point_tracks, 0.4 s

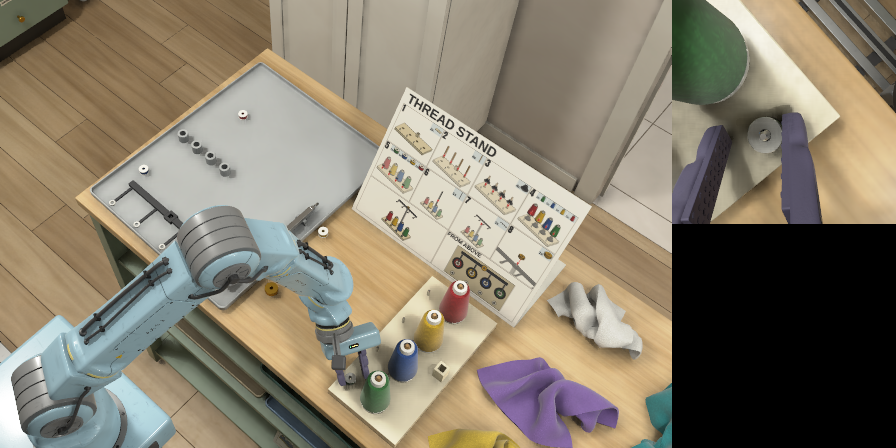R 15 284 1515, 18 92 35, -95 26 -19, 35. Base. Camera 1464, 2 -54 -84
0: (331.3, 319.5, 1.473)
1: (357.3, 372.0, 1.520)
2: (329.2, 380.8, 1.510)
base: (0.000, 0.000, 0.000)

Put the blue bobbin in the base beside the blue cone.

0: (330.2, 314.6, 1.456)
1: (356.7, 367.8, 1.503)
2: (327.8, 376.8, 1.493)
